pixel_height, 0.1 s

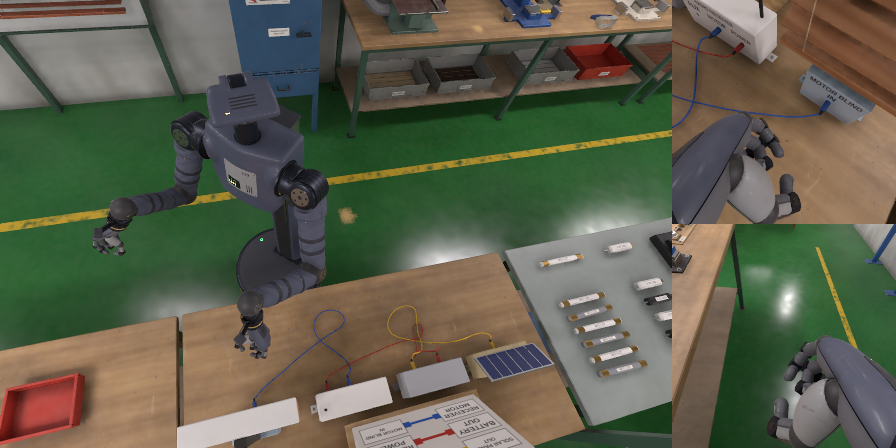R -692 1136 474, 6 90 -44, -98 14 15, 11, tips 17 29 106, 18 66 108, 6 44 74, -10 40 66, -22 39 60. L -196 1157 158, -56 77 -31, -82 -47 34, 11, tips 17 -29 107, 17 -65 107, 6 -44 74, -10 -40 66, -21 -39 60. Base. Camera 1310, 7 87 49, 100 -8 0

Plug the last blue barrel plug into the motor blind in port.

R112254174500500500499t500500500i500500500m500500500r500500500l500500500 L245350156501505500499t500500500i500500500m500500500r500500500l500500500 B500500500
